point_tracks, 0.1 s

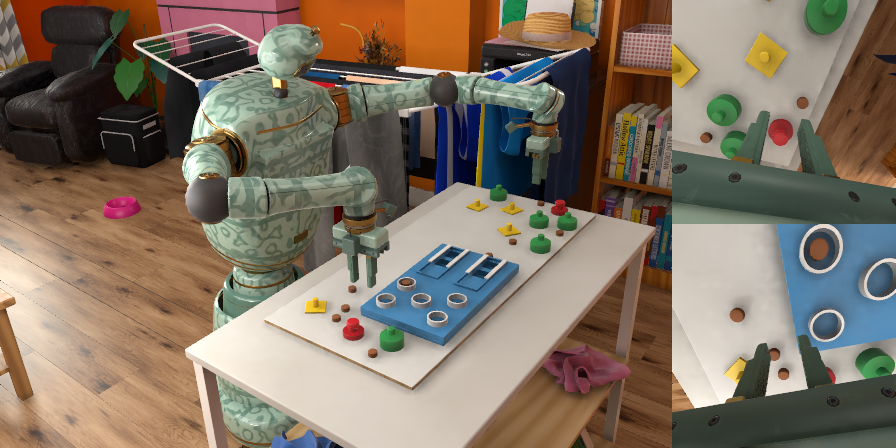R 57 115 1400, 7 90 43, 80 20 -56, 33. L 546 -127 1773, 6 90 43, 59 -38 72, 33. Base. Camera 786, -6 -90 -43
0: (359.0, 226.5, 1.349)
1: (351.9, 274.3, 1.415)
2: (372.4, 280.5, 1.385)
10: (542.1, 132.9, 1.721)
11: (542.1, 172.6, 1.792)
12: (534.9, 179.1, 1.754)
base: (0.000, 0.000, 0.000)

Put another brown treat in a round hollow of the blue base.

0: (342.7, 232.9, 1.340)
1: (335.9, 280.7, 1.406)
2: (356.2, 287.2, 1.377)
10: (542.0, 132.9, 1.721)
11: (542.1, 172.6, 1.792)
12: (534.9, 179.1, 1.754)
